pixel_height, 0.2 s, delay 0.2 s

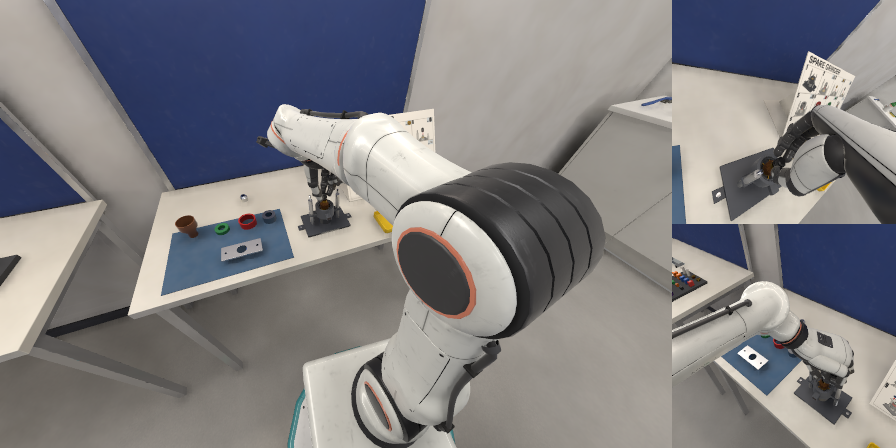R -42 455 588, 0 100 0, 49 0 87, 17, tips 22 47 176, 34 85 178, 9 85 178, -14 58 94, -30 56 84. Camera 592, 0 72 70, 100 0 0

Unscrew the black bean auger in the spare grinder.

R322192137500498500494t500503500i500494500m500497499r500500500l500500500
